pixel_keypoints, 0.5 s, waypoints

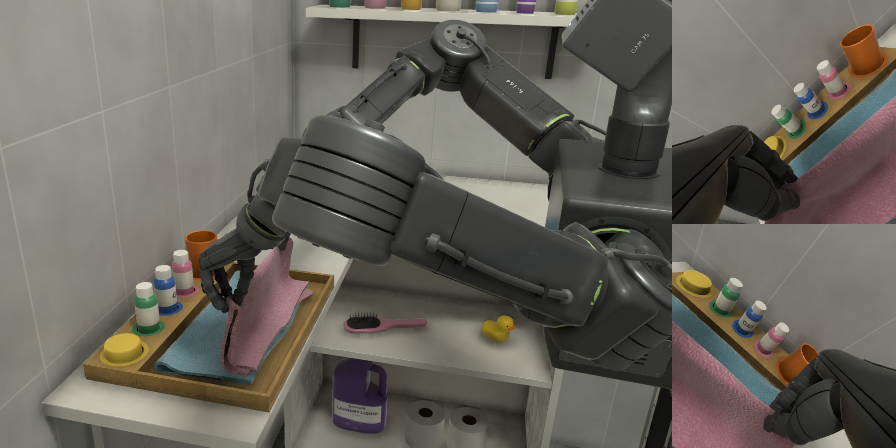R -99 30 1015, -1 92 39, -97 -11 22, 1, tips 14 29 105, 16 43 106, 3 41 104, -11 38 103, -24 40 91. L -144 101 845, -1 92 38, 97 10 -22, 1, tips 10 -30 105, 18 -43 106, 4 -44 106, -11 -38 103, -24 -40 92. Base. Camera 538, 2 -92 -39

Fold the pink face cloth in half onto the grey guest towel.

R407470536415568535406567534t500517494i500489496m501499499r500500500l500500500 L356543542368657541357655539t504484494i499507497m500505498r500500500l500500500 B500500500
